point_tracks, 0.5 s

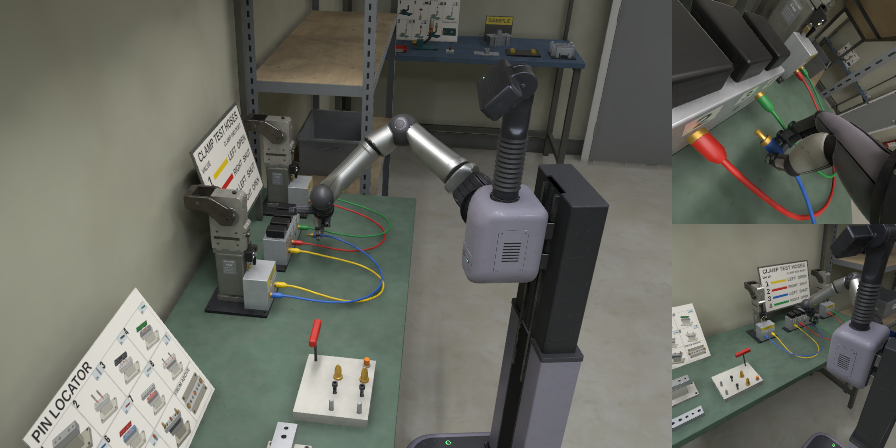R -51 32 2010, -5 88 48, 10 -47 88, 9, tips 14 27 105, 20 50 106, 6 48 105, -8 36 47. Base. Camera 1893, 1 -88 -48
0: (320.0, 198.7, 1.952)
1: (317.8, 235.9, 1.997)
2: (318.9, 231.3, 2.022)
3: (0.014, 0.027, 0.105)
4: (0.020, 0.050, 0.106)
5: (0.006, 0.048, 0.105)
6: (-0.008, 0.036, 0.047)
base: (0.000, 0.000, 0.000)

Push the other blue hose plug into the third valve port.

0: (309.5, 198.6, 1.956)
1: (307.3, 235.0, 2.005)
2: (308.2, 231.8, 2.022)
3: (0.015, 0.045, 0.099)
4: (0.018, 0.039, 0.103)
5: (0.004, 0.040, 0.102)
base: (0.000, 0.000, 0.001)
